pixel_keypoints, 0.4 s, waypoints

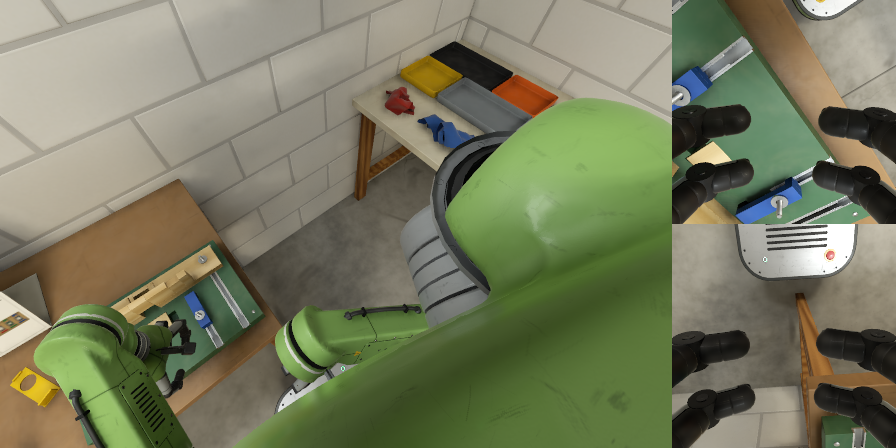R -35 286 618, 0 50 86, -81 51 -29, 36, tips 19 -26 131, 18 26 131, -18 26 131, -18 -26 131. L -328 279 603, 0 50 87, 6 87 -50, 36, tips 19 26 130, 18 -26 131, -18 -26 131, -18 26 130. Base. Camera 818, 0 -50 -86

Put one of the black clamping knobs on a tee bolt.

R479691500494687502471715499t500500500i500500500m500501500r500500500 L307690502338727498343676505t500506506i500493506m500493506r500507506 B500500500
